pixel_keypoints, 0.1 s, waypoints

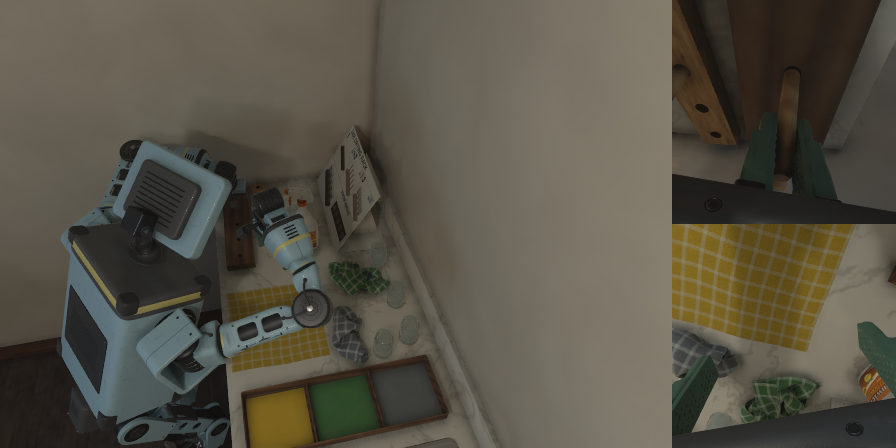R -185 89 1495, -1 70 71, -66 -54 52, 110. L -390 -102 1926, -3 34 94, -100 3 -4, 13. Base. Camera 1396, 1 -70 -71

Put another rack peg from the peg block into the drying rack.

R434501500 L393444504396462504401463504 B500500500
